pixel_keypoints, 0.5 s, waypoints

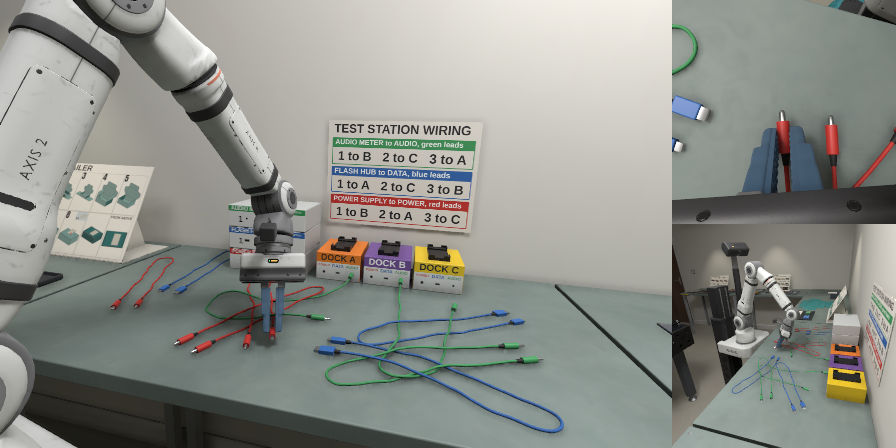R -109 173 589, 3 97 -26, -99 -1 -16, 9. Base. Camera 324, 4 -98 -20

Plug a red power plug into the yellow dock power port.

R451492512468589529457592520 B500500500
